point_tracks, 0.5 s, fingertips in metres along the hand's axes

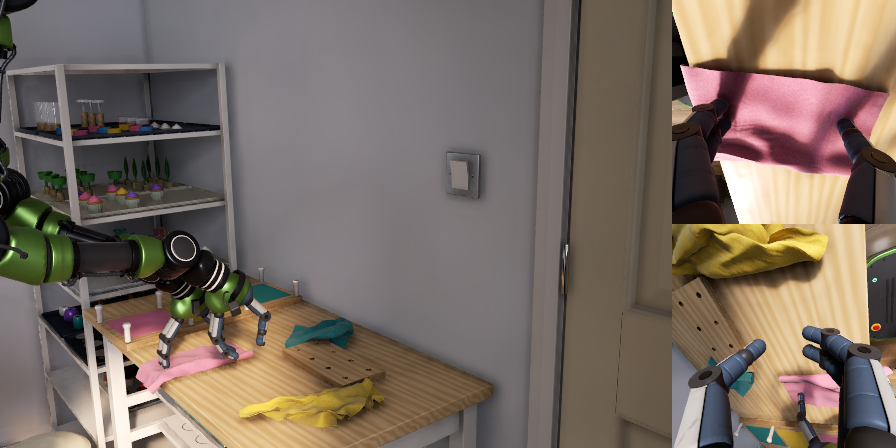R -176 235 1295, 24 91 34, -89 34 -29, 40, tips 0 -29 145, 12 28 146, -12 28 146. L -317 287 1482, 2 98 21, 84 -13 53, 120, tips 0 69 146, 12 -68 146, -12 -67 147. Base. Camera 1383, -3 -98 -21
0: (226.6, 289.8, 1.254)
1: (259.0, 337.6, 1.303)
2: (230.4, 349.7, 1.286)
3 thumb: (0.000, -0.029, 0.145)
4 index: (0.012, 0.028, 0.146)
5 middle: (-0.012, 0.028, 0.146)
10: (189.0, 300.4, 1.456)
11: (221.9, 344.5, 1.518)
12: (162.1, 359.3, 1.445)
13 thumb: (0.000, 0.069, 0.146)
14 index: (0.012, -0.068, 0.146)
15 middle: (-0.012, -0.067, 0.147)
base: (0.000, 0.000, 0.000)

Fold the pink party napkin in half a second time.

0: (226.6, 289.8, 1.254)
1: (259.0, 337.6, 1.303)
2: (230.4, 349.8, 1.286)
10: (185.9, 301.7, 1.454)
11: (218.4, 346.1, 1.515)
12: (159.1, 360.5, 1.442)
13 thumb: (0.000, 0.068, 0.146)
14 index: (0.012, -0.067, 0.147)
15 middle: (-0.012, -0.068, 0.147)
